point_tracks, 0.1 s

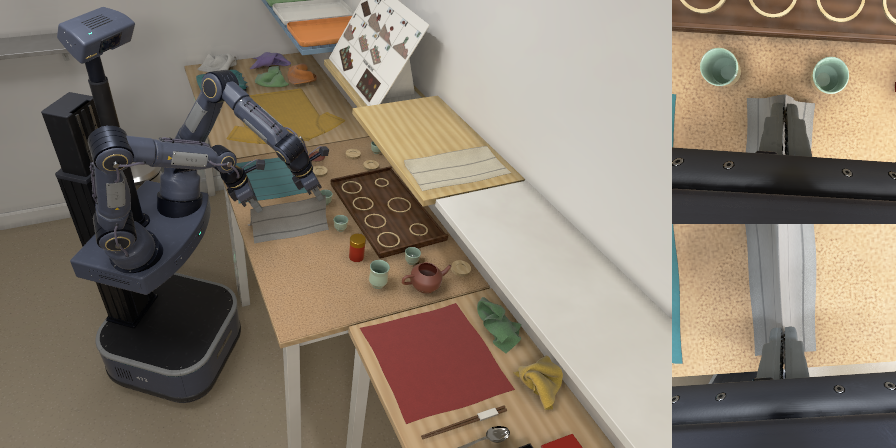R -248 -52 1710, 36 61 71, 34 62 -71, 2. L -55 -92 1766, 37 60 71, 35 62 -70, 2. Base. Camera 1993, 3 -76 -65
0: (238.2, 181.7, 1.625)
1: (255.9, 204.5, 1.718)
2: (257.6, 208.7, 1.702)
10: (303.1, 170.5, 1.681)
11: (319.3, 197.0, 1.758)
12: (317.1, 193.1, 1.774)
base: (0.000, 0.000, 0.000)

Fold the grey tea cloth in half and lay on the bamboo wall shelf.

0: (237.9, 175.9, 1.611)
1: (255.9, 199.5, 1.703)
2: (257.4, 203.3, 1.689)
10: (303.2, 164.8, 1.667)
11: (319.4, 191.5, 1.745)
12: (317.4, 188.0, 1.759)
